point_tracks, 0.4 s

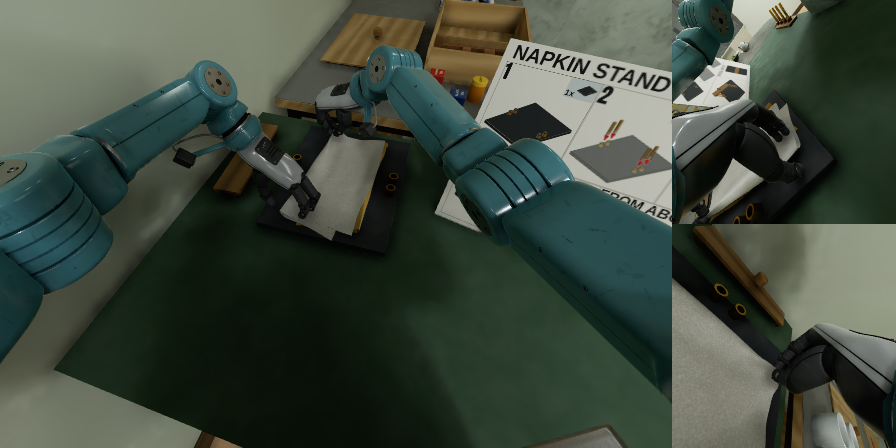R -2 -206 705, 2 37 93, -87 -45 20, 0, tips 17 42 122, 21 55 125, 4 51 124. L -90 -34 585, 3 58 82, -93 -28 22, 50, tips 15 -14 124, 21 -79 125, 4 -79 125. Base. Head -12 52. Camera 472, 0 -62 -78
0: (332.4, 88.1, 0.594)
1: (337.8, 131.3, 0.703)
2: (330.0, 127.7, 0.707)
3: (0.017, 0.042, 0.122)
4: (0.021, 0.055, 0.125)
5: (0.004, 0.051, 0.124)
10: (274.2, 155.5, 0.487)
11: (269.1, 199.6, 0.593)
12: (303.4, 209.7, 0.577)
13: (0.015, -0.014, 0.124)
14: (0.021, -0.079, 0.125)
15: (0.004, -0.079, 0.125)
base: (0.000, 0.000, 0.000)
head: (-0.212, 0.903)

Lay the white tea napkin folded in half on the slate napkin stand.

0: (332.3, 88.1, 0.594)
1: (337.9, 131.3, 0.703)
2: (329.8, 127.6, 0.707)
3: (0.017, 0.052, 0.118)
4: (0.021, 0.046, 0.121)
5: (0.004, 0.049, 0.123)
10: (291.3, 150.3, 0.461)
11: (284.0, 200.1, 0.563)
12: (317.3, 206.6, 0.553)
13: (0.015, -0.019, 0.124)
14: (0.022, -0.075, 0.125)
15: (0.004, -0.076, 0.125)
